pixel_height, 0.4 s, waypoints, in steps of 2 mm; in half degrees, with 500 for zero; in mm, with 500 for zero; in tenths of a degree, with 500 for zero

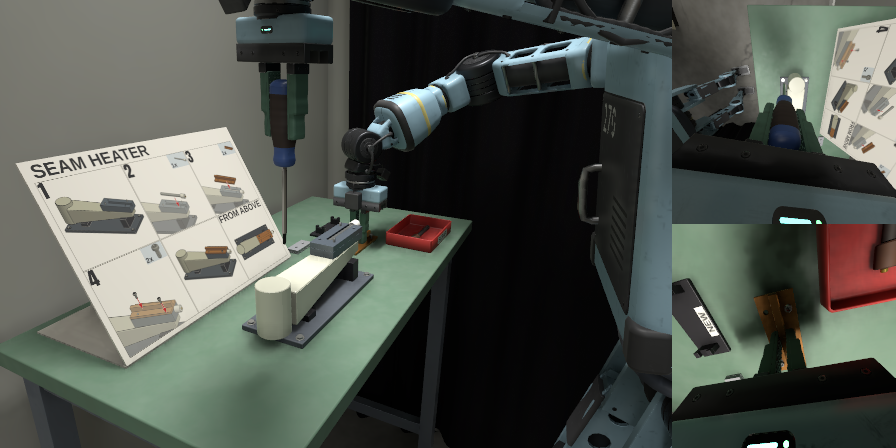R 56 371 975, 0 100 -1, 88 0 -47, 9. L -61 72 555, -1 100 0, -76 -1 65, 29. Base. Camera 1239, 0 33 94, 100 -1 0

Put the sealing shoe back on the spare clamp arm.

R358218456500500499492 L284126584500500500471 B501500500
